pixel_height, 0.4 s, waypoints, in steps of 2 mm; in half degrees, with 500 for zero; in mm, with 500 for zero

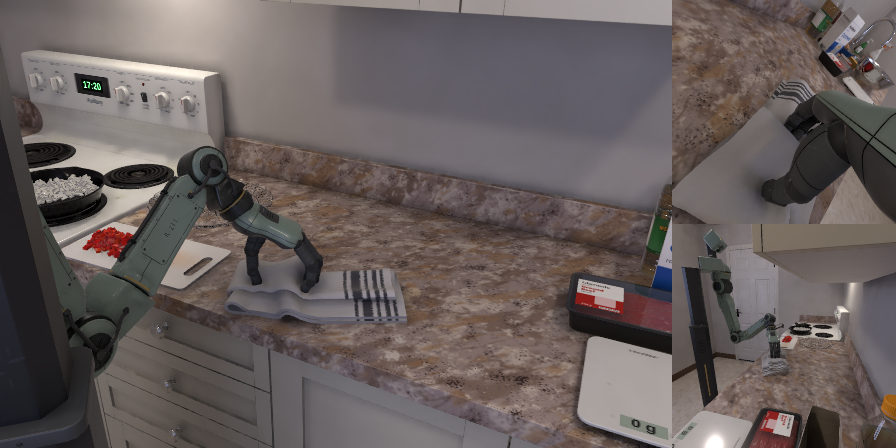R -99 574 958, 2 100 0, 100 -2 4, 78, tips 19 10 149, 27 108 149, 5 108 149, -16 103 145. Camera 1518, 1 43 90, 100 -1 0

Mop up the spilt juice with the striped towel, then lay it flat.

R281285469500504502498t500499500i500498500m500497501r500496500
